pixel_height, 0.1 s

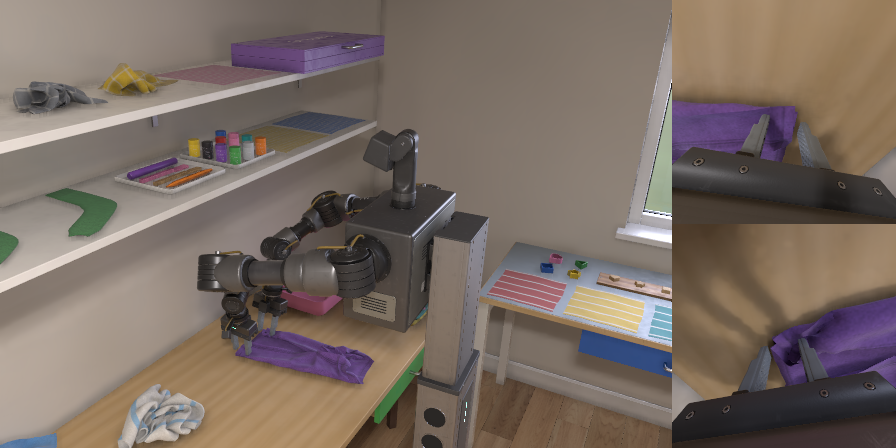R -219 1132 1789, -14 98 -12, 87 7 -49, 39. L -285 1131 1673, 3 98 18, -87 -6 49, 40. Base. Camera 1152, 1 38 92, 100 -2 0

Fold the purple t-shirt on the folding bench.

R265329018500500500501 L241348020500500500500 B500500500
